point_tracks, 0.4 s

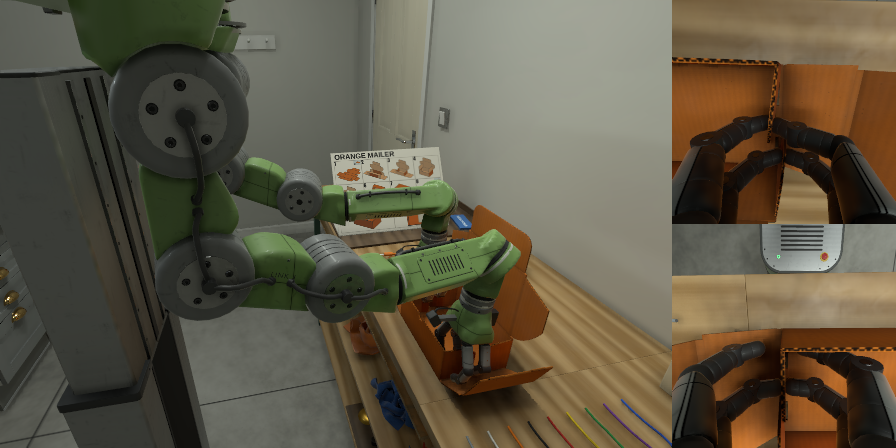R 240 286 743, -12 91 39, -23 -40 89, 28, tips 18 -26 141, 18 19 140, -18 7 129, -18 -8 128. L 233 174 938, 2 91 42, -21 -40 89, 0, tips 18 -6 136, 18 -19 143, -18 -7 139, -18 6 139. Base. Camera 1464, -2 -91 -42
0: (470.1, 316.9, 0.697)
1: (461.1, 375.2, 0.722)
2: (448.7, 357.2, 0.764)
3: (0.018, -0.026, 0.141)
4: (0.018, 0.019, 0.140)
5: (-0.018, 0.007, 0.129)
6: (-0.018, -0.008, 0.128)
10: (431.5, 250.1, 0.889)
11: (425.6, 289.6, 0.947)
12: (429.0, 294.1, 0.930)
13: (0.018, -0.006, 0.136)
14: (0.018, -0.019, 0.143)
15: (-0.018, -0.007, 0.139)
16: (-0.018, 0.006, 0.139)
base: (0.000, 0.000, 0.000)

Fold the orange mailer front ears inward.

0: (469.7, 318.9, 0.698)
1: (461.5, 378.7, 0.719)
2: (447.1, 357.7, 0.769)
3: (0.018, -0.030, 0.138)
4: (0.018, 0.024, 0.137)
5: (-0.018, 0.016, 0.129)
6: (-0.018, -0.016, 0.129)
10: (432.0, 251.2, 0.889)
11: (425.7, 290.5, 0.948)
12: (429.2, 295.0, 0.931)
13: (0.019, -0.025, 0.119)
14: (0.018, 0.005, 0.133)
15: (-0.018, 0.009, 0.131)
16: (-0.018, -0.009, 0.131)
